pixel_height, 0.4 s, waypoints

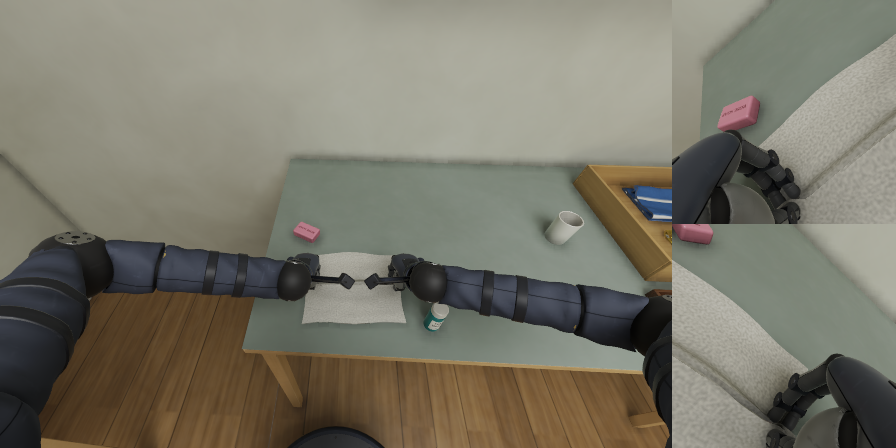R 155 659 373, 0 100 1, -2 -1 100, 4, tips 17 40 122, 24 58 124, 7 59 124, -10 43 56, -22 42 51. L -61 659 374, 0 100 0, -5 0 -100, 0, tips 16 -43 122, 23 -59 125, 6 -56 124, -10 -43 56, -22 -42 51. Base. Head 0 49. Camera 677, 0 75 66, 100 0 0

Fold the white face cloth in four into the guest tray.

R396282026500500500496t501519492i498489497m499489496r500500500l501499501 L311281026500500500500t501481492i498512496m500510496r500500500l500500500 B500500500
